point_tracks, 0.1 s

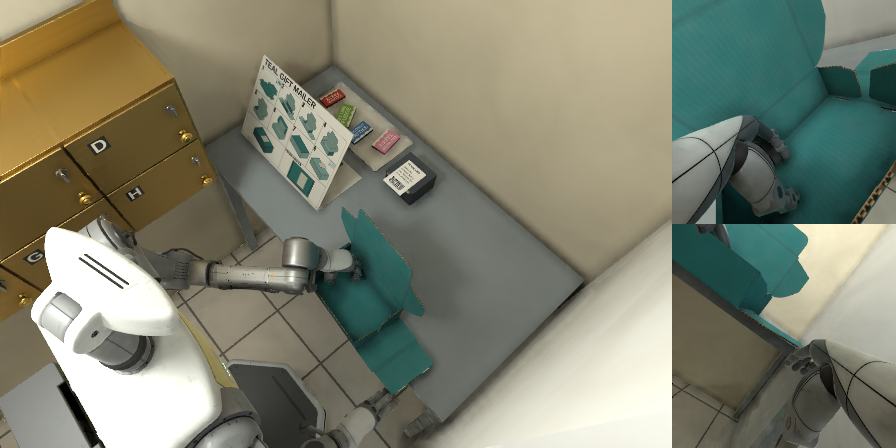R 98 503 1316, 41 14 90, 68 -70 -20, 104, tips 8 -15 130, 25 118 131, 7 118 132, -11 119 128. L 22 162 1413, 6 52 85, -95 30 -12, 44, tips 14 -21 134, 24 -80 136, 6 -82 135, -11 -81 131. Base. Camera 2146, -2 -46 -89
0: (354.6, 417.4, 1.208)
1: (355.4, 421.5, 1.328)
2: (387.0, 393.1, 1.303)
3: (0.008, -0.015, 0.130)
4: (0.025, 0.118, 0.131)
5: (0.007, 0.118, 0.132)
6: (-0.011, 0.119, 0.128)
10: (340.5, 259.7, 1.311)
11: (332.1, 281.7, 1.410)
12: (352.8, 274.9, 1.417)
13: (0.014, -0.021, 0.134)
14: (0.024, -0.080, 0.136)
15: (0.006, -0.082, 0.135)
16: (-0.011, -0.081, 0.131)
base: (0.000, 0.000, 0.000)

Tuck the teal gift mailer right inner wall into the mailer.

0: (357.9, 414.0, 1.188)
1: (358.5, 418.1, 1.309)
2: (390.2, 388.9, 1.284)
3: (0.008, -0.016, 0.129)
4: (0.025, 0.119, 0.132)
5: (0.007, 0.119, 0.132)
6: (-0.011, 0.119, 0.129)
10: (340.7, 261.6, 1.324)
11: (329.7, 284.4, 1.420)
12: (354.4, 276.5, 1.430)
13: (0.013, -0.017, 0.135)
14: (0.024, -0.081, 0.136)
15: (0.007, -0.098, 0.139)
16: (-0.012, -0.081, 0.131)
